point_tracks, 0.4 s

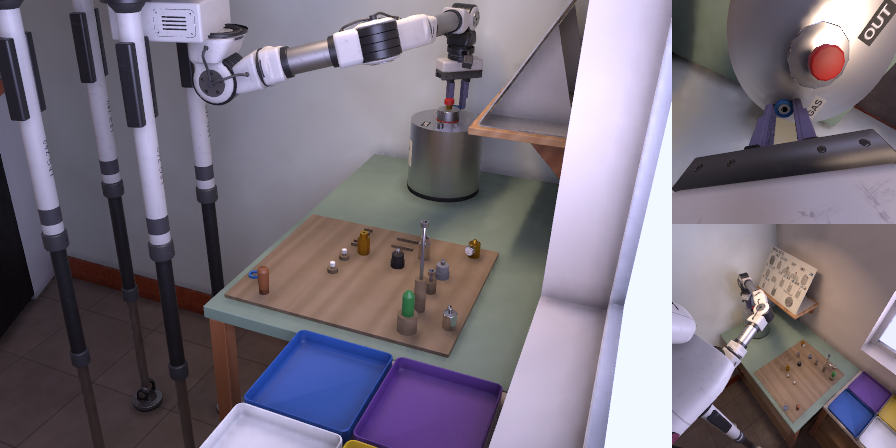R 318 -317 1781, 0 89 46, -96 12 -24, 25. Base. Camera 741, 0 -89 -46
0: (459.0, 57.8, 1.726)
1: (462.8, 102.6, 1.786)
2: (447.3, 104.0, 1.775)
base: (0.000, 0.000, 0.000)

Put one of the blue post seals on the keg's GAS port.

0: (458.7, 61.1, 1.730)
1: (460.4, 105.9, 1.789)
2: (449.3, 106.9, 1.781)
